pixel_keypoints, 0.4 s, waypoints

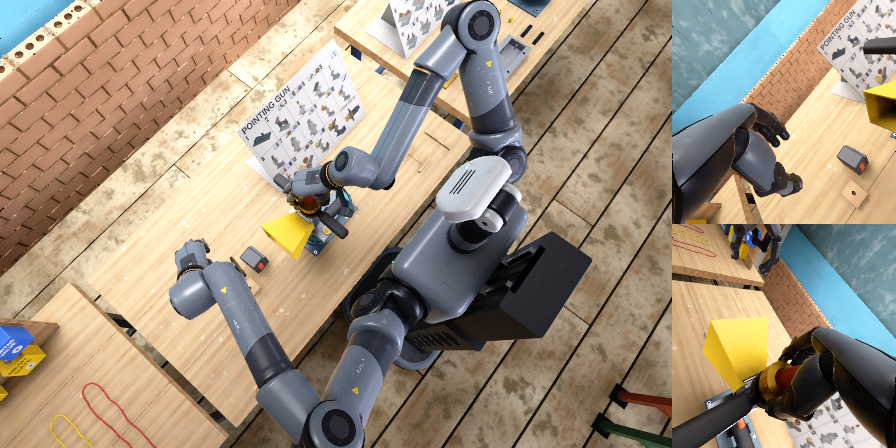R -67 -58 1039, 0 29 96, -99 -12 4, 52, tips 17 12 124, 27 80 125, 6 80 124, -13 40 66. L -304 95 984, 0 29 96, 51 82 -25, 53, tips 16 -12 124, 27 -81 125, 6 -81 125, -13 -40 66. Base. Camera 1302, 0 -29 -96

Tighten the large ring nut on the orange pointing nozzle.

R469435501480473496465453504t501514499i499492499m500492499r500500495 L356541499379579498365537500t500500500i500500500m500500500r500500499 B500500500
